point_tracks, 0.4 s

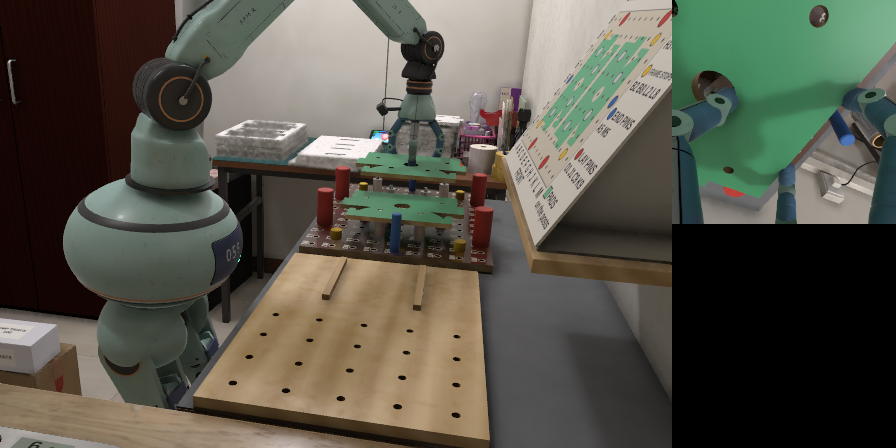R 184 -158 1438, -4 95 32, 19 -31 93, 95, tips 0 -50 149, 49 32 146, -49 32 147. Base. Camera 1311, 3 -95 -32
0: (416.8, 105.2, 1.400)
1: (410.8, 161.5, 1.385)
2: (414.5, 151.5, 1.492)
3: (0.000, -0.050, 0.149)
4: (0.049, 0.032, 0.146)
5: (-0.049, 0.032, 0.147)
base: (0.000, 0.000, 0.000)

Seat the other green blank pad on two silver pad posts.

0: (416.3, 114.0, 1.431)
1: (410.9, 168.5, 1.423)
2: (414.0, 159.3, 1.517)
3: (0.000, -0.018, 0.142)
4: (0.039, 0.010, 0.145)
5: (-0.039, 0.009, 0.145)
